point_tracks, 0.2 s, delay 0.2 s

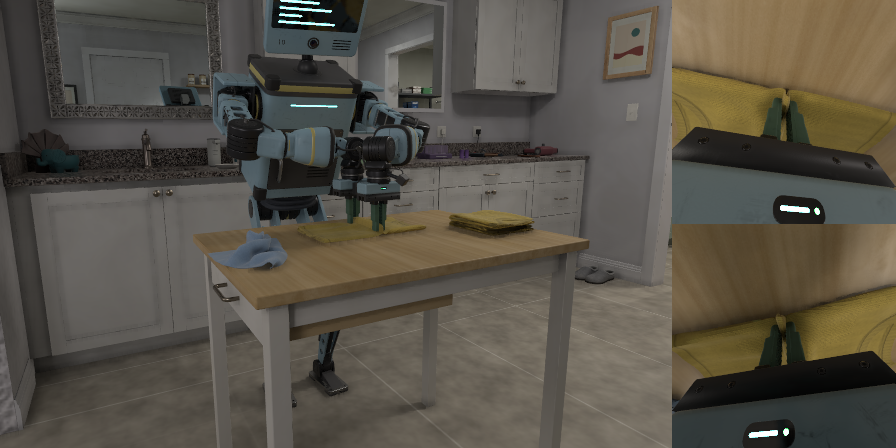R 51 -14 1353, 1 98 18, 88 -10 46, 8. L 117 6 1235, 1 98 18, -88 10 -47, 9. Base. Camera 1017, -1 -98 -18
0: (351.7, 178.1, 1.331)
1: (347.9, 218.6, 1.347)
2: (356.0, 217.7, 1.360)
10: (377.8, 181.5, 1.213)
11: (373.2, 225.9, 1.228)
12: (381.9, 224.8, 1.242)
base: (0.000, 0.000, 0.000)

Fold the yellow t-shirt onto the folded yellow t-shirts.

0: (351.6, 169.1, 1.328)
1: (347.8, 209.8, 1.343)
2: (355.9, 209.0, 1.356)
10: (378.1, 171.7, 1.208)
11: (373.6, 216.4, 1.224)
12: (382.3, 215.4, 1.237)
